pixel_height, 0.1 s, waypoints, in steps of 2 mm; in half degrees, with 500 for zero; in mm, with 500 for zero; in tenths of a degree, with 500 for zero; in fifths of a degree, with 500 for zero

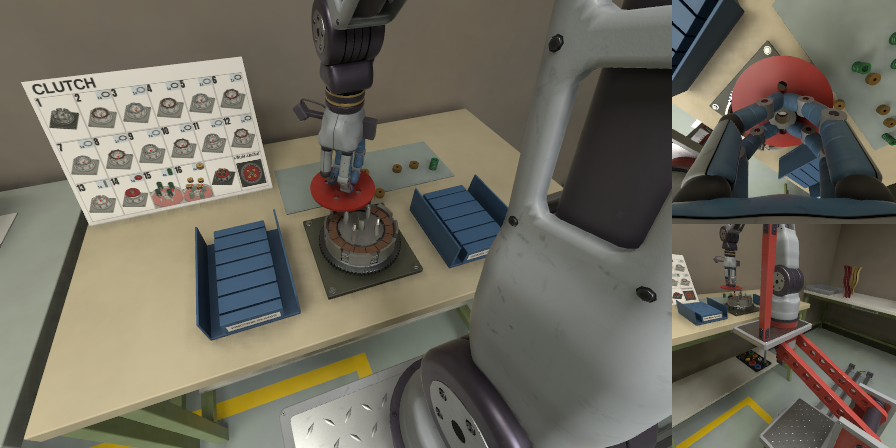R 13 371 437, 0 100 1, 38 0 93, 0, tips 20 -5 146, 18 5 146, -18 10 146, -18 -14 146. Base. Head -19 49. Camera 1374, 0 76 65, 100 0 0

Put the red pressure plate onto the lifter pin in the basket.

R359197501499510500500t499508496i500487493m500488494r500513494 B500500500 E498500
